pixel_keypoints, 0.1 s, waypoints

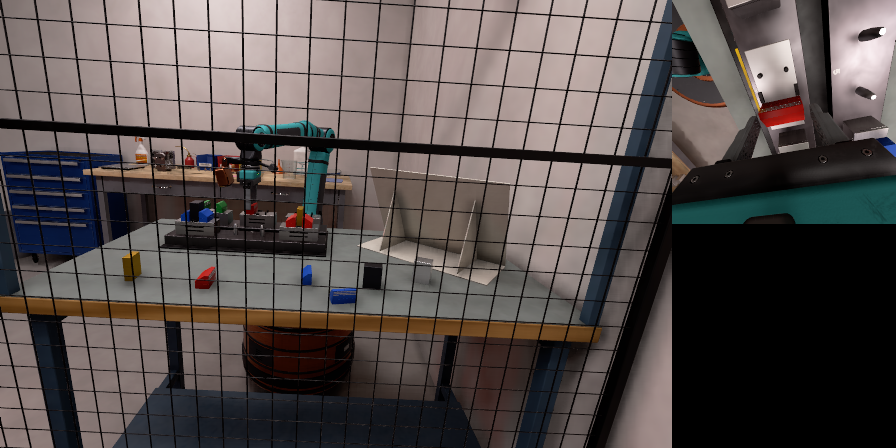R -301 -70 1149, -6 97 25, 0 25 -97, 70. Base. Camera 346, 6 -97 -25

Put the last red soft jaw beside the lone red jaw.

R411403452415453459407461446 B500500500
